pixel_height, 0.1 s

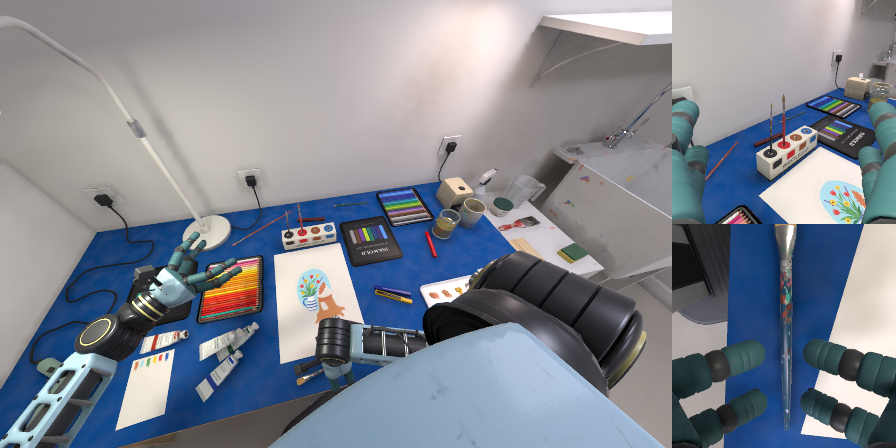R -3 688 113, 0 100 0, -38 0 92, 21, tips 19 -18 109, 19 19 109, -19 18 109, -19 -19 108. L -285 445 296, 55 0 83, 83 0 -55, 112, tips 19 66 131, 19 -66 131, -19 -66 131, -19 66 131. Base. Head -34 49. Camera 720, 0 75 66, 100 0 0

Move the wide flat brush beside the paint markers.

R333363025500500500499t500500501i500500500m500500501r500500501 L214253275 B500500500
